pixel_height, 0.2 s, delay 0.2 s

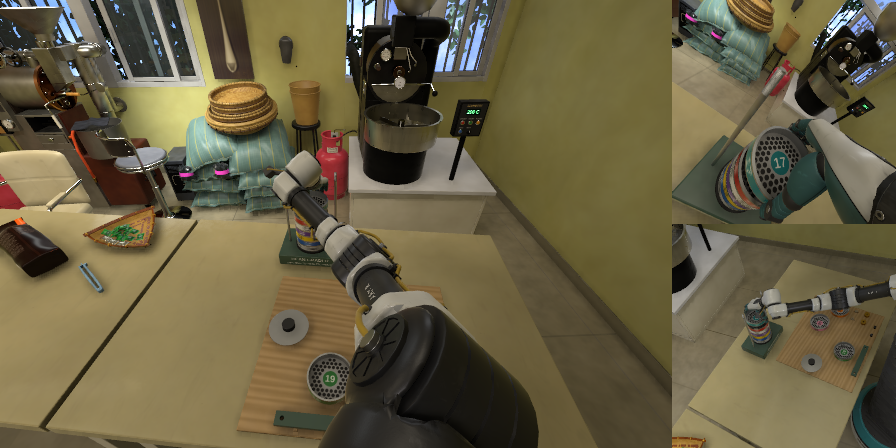R -81 526 762, 1 100 7, 9 -7 99, 96, tips 15 -11 122, 21 111 120, 4 108 125, -13 104 122, -28 104 102. Base. Head -62 38. Camera 748, 0 63 78, 100 0 0

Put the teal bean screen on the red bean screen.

R310204217500500500496t499508502i500495502m502490501r500501500l500500500 B500500500 E501500
